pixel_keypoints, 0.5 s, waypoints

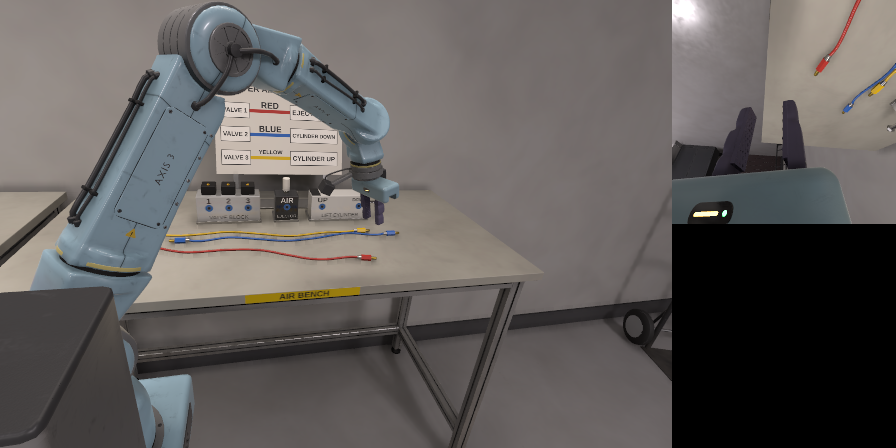R 71 -24 785, 9 88 47, -59 -33 74, 30. Base. Camera 472, 8 -91 -42

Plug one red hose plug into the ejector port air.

R517457685526528666524514668 B500500500
